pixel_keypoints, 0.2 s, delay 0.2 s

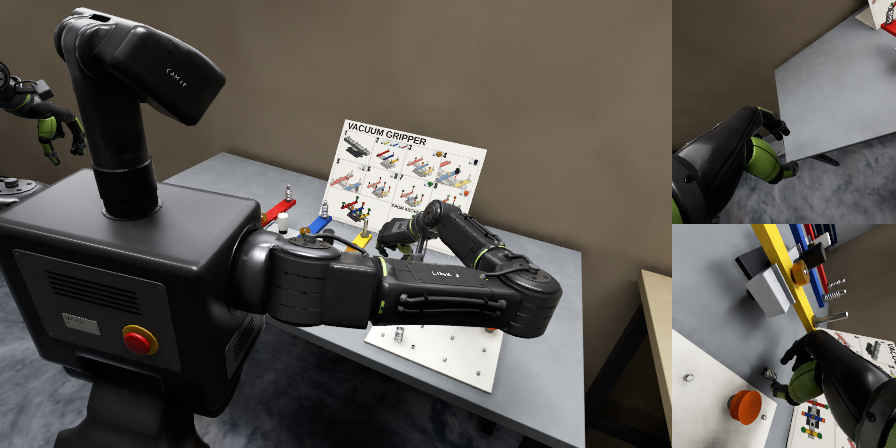R 147 82 1056, 13 58 80, -89 -29 35, 18, tips 15 24 124, 15 70 125, 6 43 75, -10 40 66, -21 39 60. L -590 -153 916, -6 85 53, -25 50 -83, 42, tips 15 -19 124, 23 -76 125, 6 -76 125, -10 -40 66, -21 -39 59. Base. Camera 660, 6 -85 -53

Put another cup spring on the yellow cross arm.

R556506499562549501552544498t501508499i500491499m500500498r500500499l500500499 L215313500219403497243386503t500500500r500500500l500500500 B500500500
